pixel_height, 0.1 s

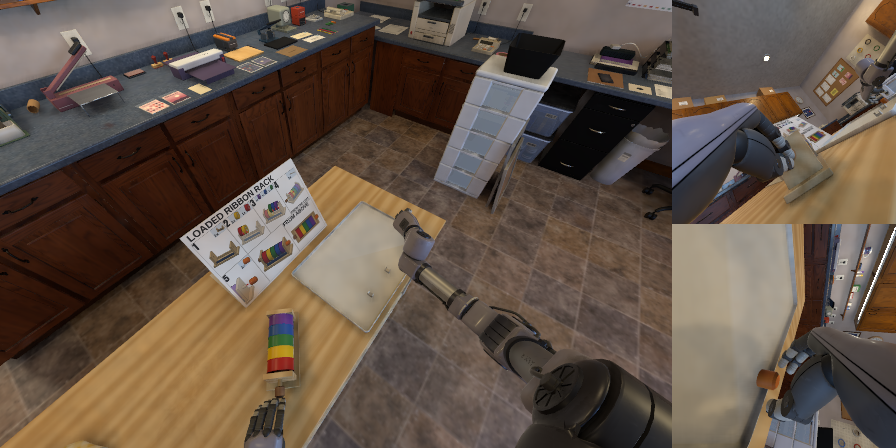R 284 765 583, 58 65 50, -65 0 76, 47, tips 15 16 124, 23 78 125, 5 78 125, -14 78 121, -35 79 109. L -134 744 27, -1 53 85, 1 85 -53, 0, tips 15 -41 124, 21 -51 125, 5 -50 125, -11 -51 122, -29 -52 110. Base. Head -42 52. Camera 806, 0 79 61, 100 0 0

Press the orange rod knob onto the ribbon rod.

R409227035500500500499t500500500i500500500m500500500r500500500l501500500 L279403062500500500501t501495499i500503499m500501500r499499500l500500500 B500500500
